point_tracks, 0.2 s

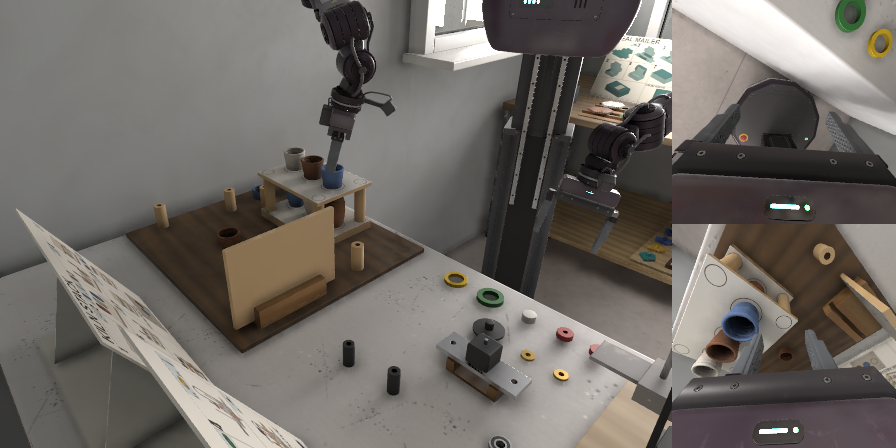R -8 -136 1048, -23 84 49, -6 49 -87, 53. L 490 26 1033, -25 89 37, -90 -36 25, 110. Base. Camera 1322, -1 -87 -49
0: (344.2, 106.6, 0.989)
1: (332.3, 153.7, 1.080)
2: (329.9, 166.5, 1.016)
10: (590.7, 183.1, 0.989)
11: (534.8, 224.2, 1.050)
12: (597.1, 246.6, 1.017)
base: (0.000, 0.000, 0.000)

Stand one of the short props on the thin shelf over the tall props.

0: (348.8, 123.2, 0.976)
1: (339.6, 170.7, 1.065)
2: (340.3, 184.7, 1.002)
10: (590.7, 183.3, 0.988)
11: (534.8, 224.5, 1.050)
12: (597.1, 246.8, 1.016)
